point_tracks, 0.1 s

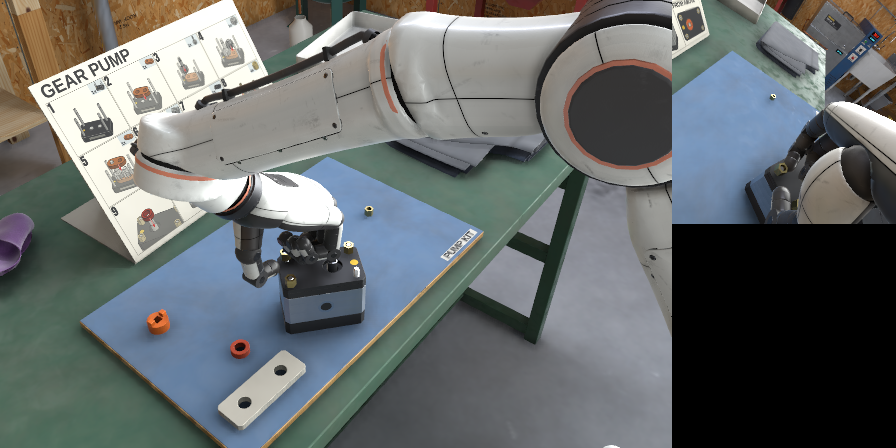R -68 60 876, 0 76 64, 70 -46 54, 10, tips 24 45 154, 25 91 157, 9 62 105, -14 57 94, -30 55 85. Base. Camera 708, 0 -77 -64
0: (279.5, 196.9, 0.798)
1: (276.3, 272.7, 0.868)
2: (293.0, 261.6, 0.884)
3: (0.024, 0.045, 0.154)
4: (0.025, 0.091, 0.157)
5: (0.009, 0.062, 0.105)
6: (-0.014, 0.057, 0.094)
7: (-0.030, 0.055, 0.085)
base: (0.000, 0.000, 0.000)

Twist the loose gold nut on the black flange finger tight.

0: (292.8, 189.1, 0.810)
1: (289.3, 264.2, 0.880)
2: (304.5, 254.1, 0.895)
3: (0.024, 0.046, 0.154)
4: (0.025, 0.087, 0.156)
6: (-0.014, 0.057, 0.093)
7: (-0.030, 0.055, 0.084)
